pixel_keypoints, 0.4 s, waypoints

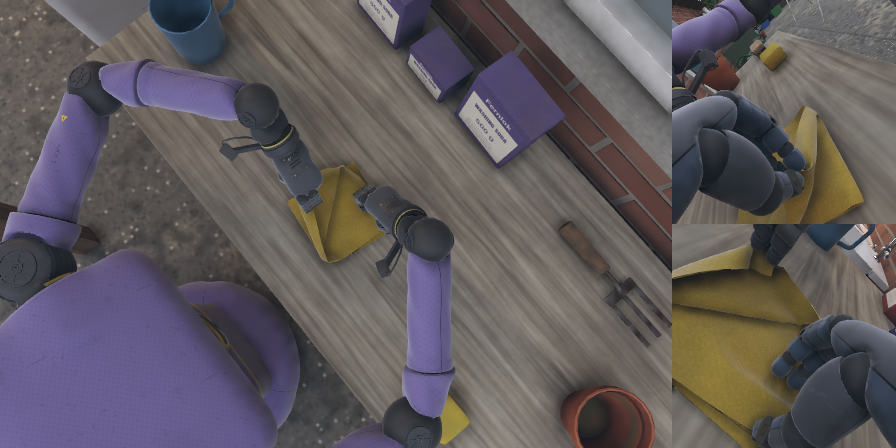R 75 -17 1031, 2 15 99, -58 -80 13, 38, tips 17 14 106, 26 67 106, 7 67 106. L -58 -51 995, 12 27 96, -59 -75 29, 0, tips 17 -33 105, 26 -46 106, 7 -46 106. Camera 1041, -1 -13 -99

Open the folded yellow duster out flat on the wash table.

R543467504547502504531469503t500503500i500499500m500499500 L454420500464450500470462500t500495499i500505498m500502499
